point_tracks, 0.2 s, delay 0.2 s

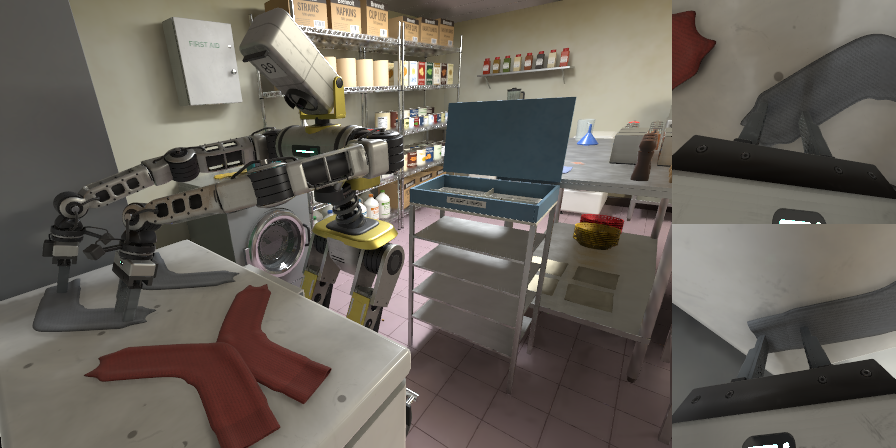R -706 154 863, -22 96 15, 58 25 -78, 45. L -460 189 728, -22 97 4, -73 -20 66, 45. Base. Camera 1266, -6 -94 -34
0: (66.5, 238.3, 0.846)
1: (62.6, 278.0, 0.889)
2: (61.0, 287.8, 0.838)
10: (134.5, 256.1, 0.723)
11: (119.2, 304.3, 0.749)
12: (128.5, 315.1, 0.707)
base: (0.000, 0.000, 0.000)

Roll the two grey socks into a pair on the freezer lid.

0: (67.5, 240.9, 0.848)
1: (63.5, 280.4, 0.891)
2: (62.1, 290.4, 0.840)
10: (135.1, 258.6, 0.725)
11: (119.3, 305.7, 0.755)
12: (130.0, 318.4, 0.706)
